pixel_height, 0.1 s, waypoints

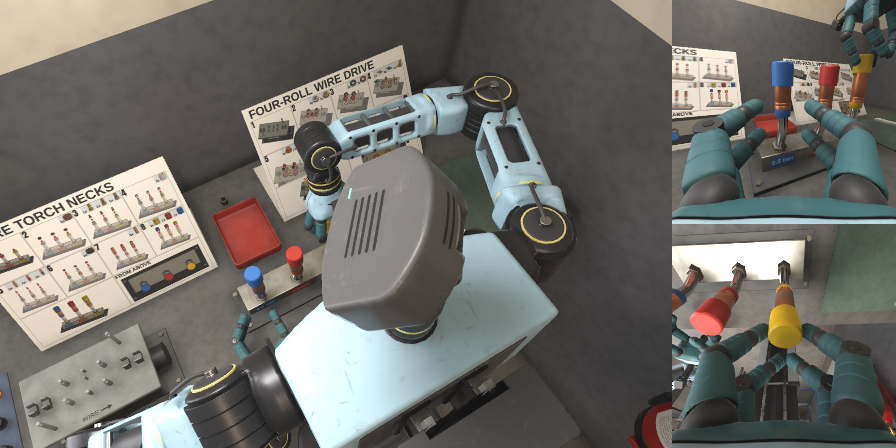R -18 865 476, 12 97 -23, 89 0 46, 29, tips 19 -21 131, 19 24 131, -19 9 129, -19 -4 129. L -173 959 336, -11 -22 97, 99 0 11, 42, tips 19 29 131, 19 -30 132, -19 -29 131, -19 29 131. Base. Camera 1079, -2 86 50, 100 2 0

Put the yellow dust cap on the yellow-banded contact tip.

R335234213500502499485t500504499i499492498m500497499r500503499 L260318120500500500499t500500500i500500500m500500500r500500500 B500500500
